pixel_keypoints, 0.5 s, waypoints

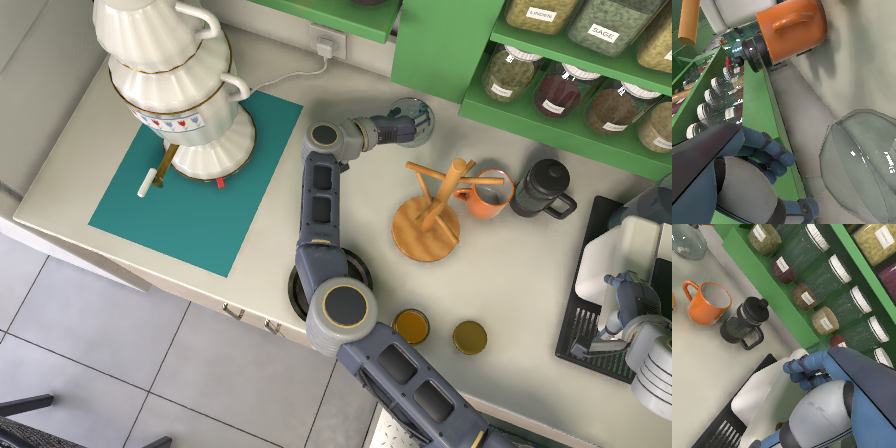R 405 130 813, 0 30 95, 36 -89 28, 81, tips 13 -10 103, 18 89 104, 3 89 105, -11 90 102. L 145 -218 1078, 39 -63 68, -92 -25 29, 35, tips 13 -16 104, 18 -63 105, 3 -63 105, -10 -63 102. Camera 2065, 0 -30 -95

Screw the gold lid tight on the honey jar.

R811607500760675500774581500 L523411445531378470564373452t500507500i500492500m500492500r500491500
